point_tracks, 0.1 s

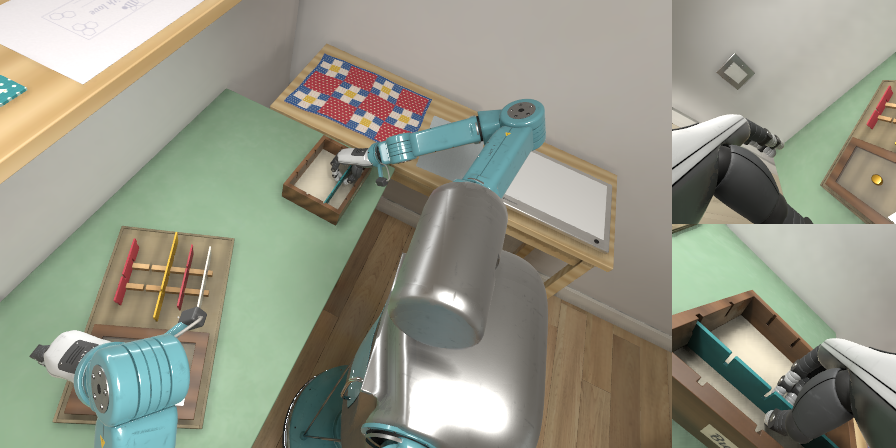R 18 -129 1230, -25 52 82, -86 -51 6, 11, tips 14 34 124, 21 60 125, 4 60 125. L -307 196 561, -19 55 81, 92 38 -4, 96, tips 15 12 123, 21 -106 124, 4 -106 125. Base. Camera 1779, 19 -55 -81
0: (353.3, 150.1, 1.132)
1: (346.1, 180.5, 1.229)
2: (336.7, 175.1, 1.230)
3: (0.014, 0.034, 0.124)
4: (0.021, 0.060, 0.125)
5: (0.004, 0.060, 0.125)
10: (71.9, 343.0, 0.464)
11: (140.0, 390.5, 0.559)
12: (59.8, 355.6, 0.563)
13: (0.015, 0.012, 0.123)
14: (0.021, -0.106, 0.124)
15: (0.004, -0.106, 0.125)
base: (0.000, 0.000, 0.000)

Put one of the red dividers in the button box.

0: (353.3, 150.2, 1.132)
1: (346.5, 180.8, 1.229)
2: (336.2, 174.9, 1.231)
3: (0.015, 0.032, 0.124)
4: (0.021, 0.061, 0.125)
5: (0.004, 0.061, 0.125)
